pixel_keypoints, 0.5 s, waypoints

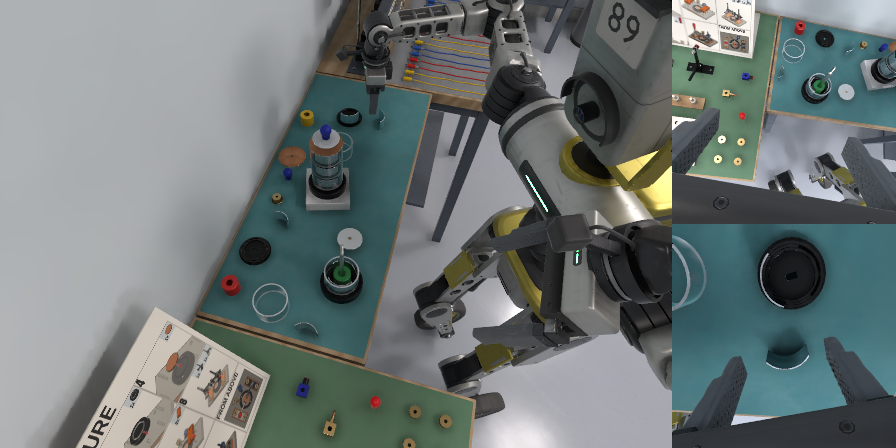R 99 -343 1147, 0 54 84, -2 -84 54, 70. L 184 72 478, -55 27 79, 35 -79 51, 110. Base. Camera 867, -1 -54 -84

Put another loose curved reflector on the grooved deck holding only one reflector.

R547273522544344520542311519 L768563500665524500648670500 B500500500
